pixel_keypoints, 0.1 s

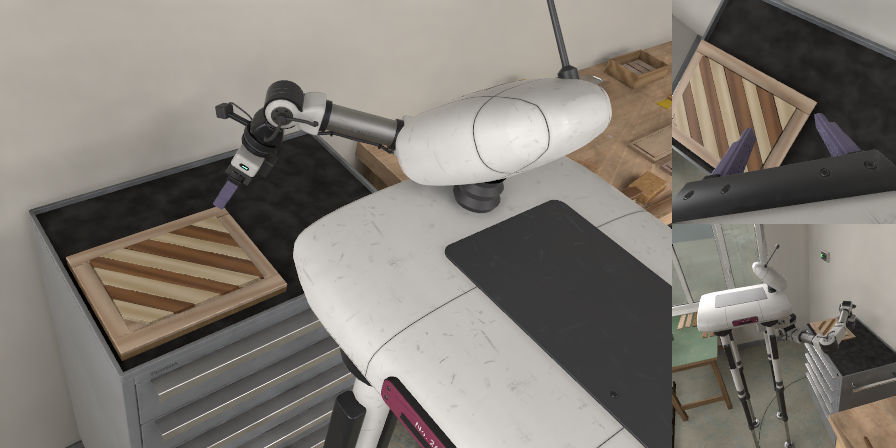R -204 -69 1317, -52 61 60, 20 -60 77, 83. Base. Camera 978, 12 -74 -67

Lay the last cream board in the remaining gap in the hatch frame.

R430370480392456486410408484 B500500500
